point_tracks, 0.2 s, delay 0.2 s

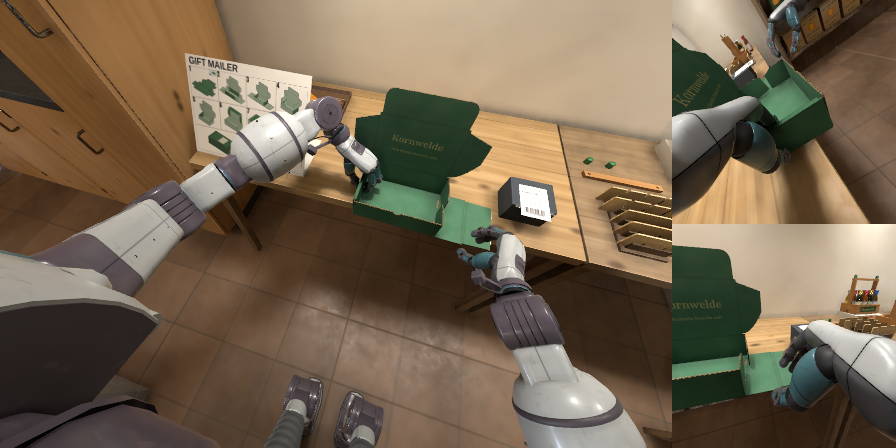R 354 54 653, -20 -10 98, 72 -69 7, 40, tips 21 28 153, 30 88 154, 6 88 154. L 78 -127 814, 4 52 85, -94 -26 21, 4, tips 22 -55 151, 30 -79 154, 7 -79 153. Base. Head 18 59. Camera 1437, 0 -51 -86
0: (510.5, 253.9, 0.536)
1: (462.3, 251.5, 0.650)
2: (477.8, 235.8, 0.655)
3: (0.021, 0.028, 0.153)
4: (0.030, 0.088, 0.154)
5: (0.006, 0.088, 0.154)
10: (360.2, 156.6, 0.712)
11: (355.2, 183.3, 0.816)
12: (362.2, 184.9, 0.811)
13: (0.022, -0.055, 0.151)
14: (0.030, -0.079, 0.154)
15: (0.007, -0.079, 0.153)
base: (0.000, 0.000, 0.000)
head: (0.313, 1.037)

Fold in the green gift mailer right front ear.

0: (496.6, 288.5, 0.607)
1: (455.7, 267.7, 0.717)
2: (474.3, 257.8, 0.715)
4: (0.030, 0.089, 0.155)
5: (0.006, 0.089, 0.154)
10: (360.0, 158.8, 0.718)
11: (355.1, 184.9, 0.823)
12: (361.1, 186.4, 0.819)
13: (0.024, -0.076, 0.141)
14: (0.029, -0.067, 0.150)
15: (0.006, -0.072, 0.150)
